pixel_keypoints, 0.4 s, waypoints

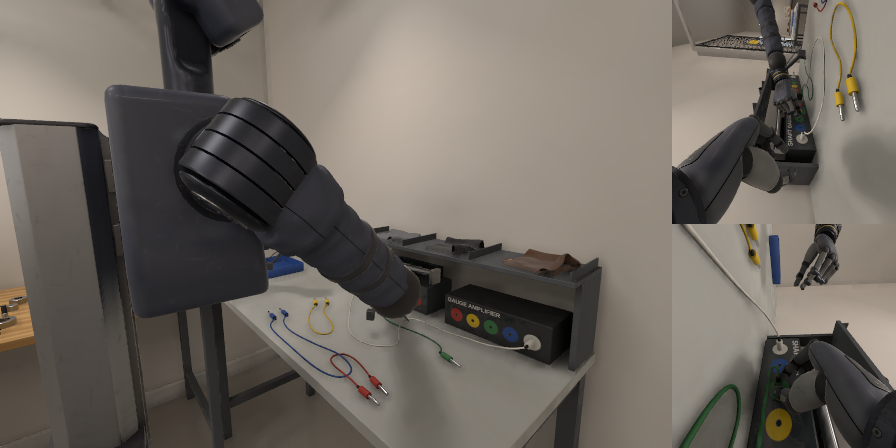R 179 224 1048, 50 46 73, -61 -40 68, 0, tips 15 35 123, 16 57 125, 7 45 63, -10 43 56, -22 42 50. L -33 156 1168, 76 54 36, -53 20 82, 12, tips 15 -28 125, 15 -67 125, 6 -44 74, -10 -41 66, -21 -39 60. Base. Camera 432, -2 -99 -15

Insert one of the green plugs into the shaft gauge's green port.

R537581500555602497549595504t500498500i500502500m500500500r499500499l501499501 L464537500489562496491561504t500500500i500500500m500500500r500500500l500500500 B500500500
